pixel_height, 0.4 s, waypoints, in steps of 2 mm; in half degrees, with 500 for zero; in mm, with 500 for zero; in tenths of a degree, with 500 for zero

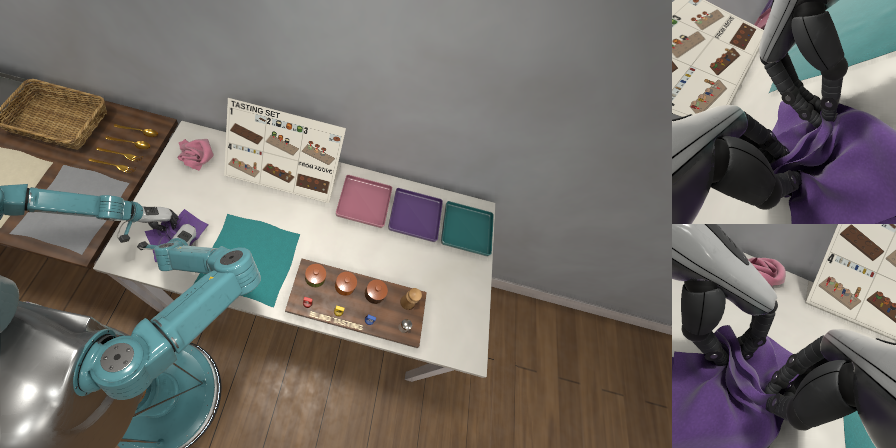R -411 1204 527, -31 94 14, 41 0 91, 0, tips 17 43 123, 25 53 125, 5 52 124. L -473 1207 576, 1 100 0, -88 1 -47, 0, tips 17 -43 122, 20 -58 125, 5 -56 124. Base. Camera 2051, 9 89 46, 100 -10 0

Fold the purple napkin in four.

R180237438496496492500t502523489i495484493m500493497 L164223437489503495500t501481491i500517493m500506497 B500500500
